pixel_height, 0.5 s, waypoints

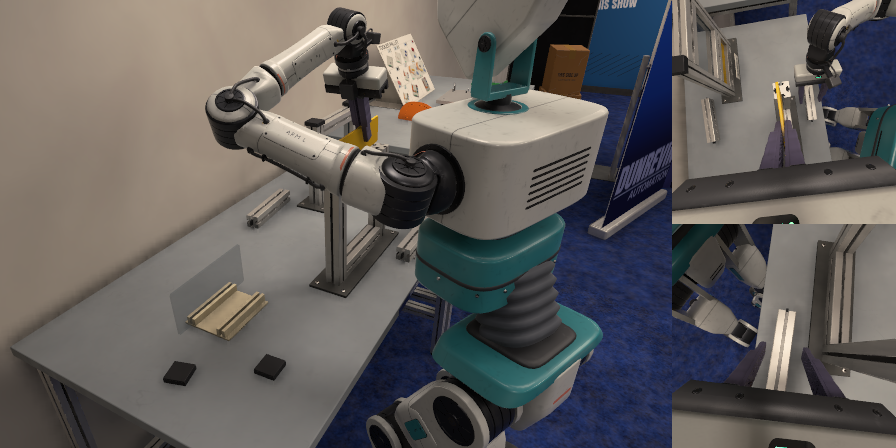R 204 620 1091, -17 93 -31, -87 0 49, 66. L 62 356 1059, 16 94 30, 88 0 -47, 4. Base. Camera 682, -1 49 87, 100 1 0

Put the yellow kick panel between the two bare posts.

R414225062 L363208132500500501496
